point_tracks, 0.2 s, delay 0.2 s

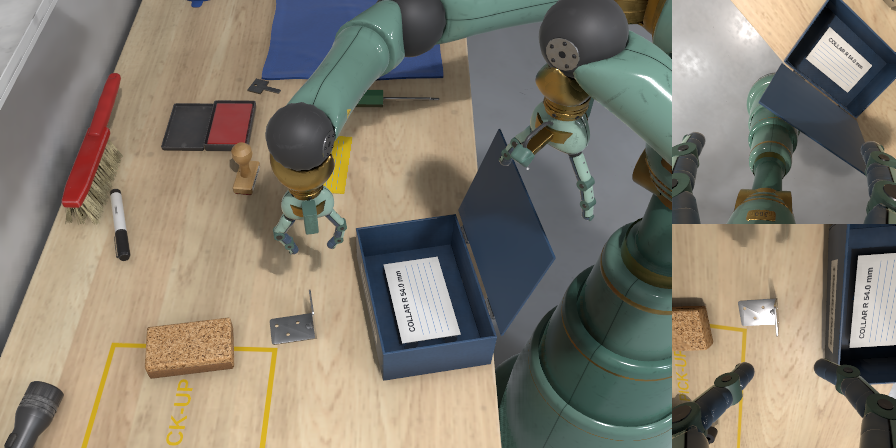R -27 24 865, 5 64 77, 99 -14 6, 33, tips 0 -22 97, 0 22 97. L 203 -39 719, 5 64 77, -66 -55 50, 83, tips 0 50 96, 0 -49 97. Camera 847, -4 -64 -77
0: (303.2, 172.4, 0.773)
1: (288.8, 247.0, 0.864)
2: (334.0, 240.6, 0.867)
3: (0.000, -0.022, 0.097)
4: (0.000, 0.022, 0.097)
10: (568.9, 85.9, 0.627)
11: (503.5, 155.9, 0.745)
12: (589.3, 212.0, 0.693)
13: (0.000, 0.050, 0.096)
14: (0.000, -0.049, 0.097)

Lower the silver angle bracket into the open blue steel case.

0: (302.0, 197.9, 0.800)
1: (288.2, 267.6, 0.891)
2: (331.9, 261.4, 0.894)
10: (569.1, 85.9, 0.628)
11: (503.4, 155.8, 0.745)
12: (589.2, 212.0, 0.693)
